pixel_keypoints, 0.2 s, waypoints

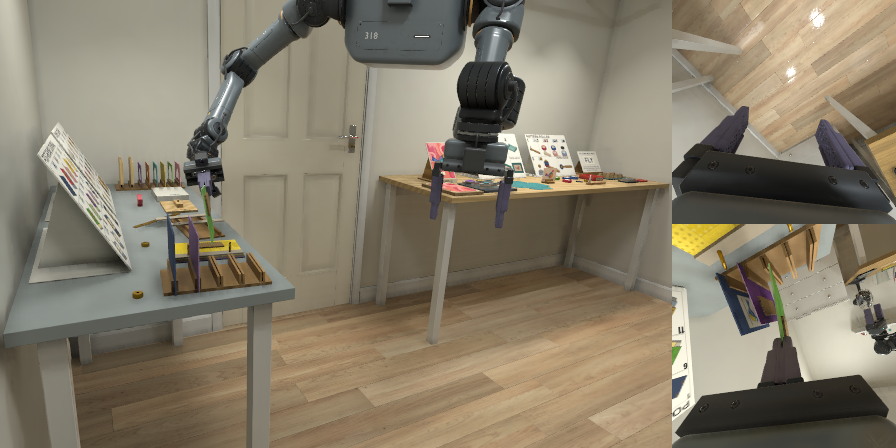R -318 -84 1075, 27 54 -79, 96 -17 21, 1. L 218 -15 740, -6 96 27, 95 14 -28, 94. Base. Camera 397, 6 -96 -27

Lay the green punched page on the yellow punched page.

R372415517367443513373441510 L638378500 B500500500
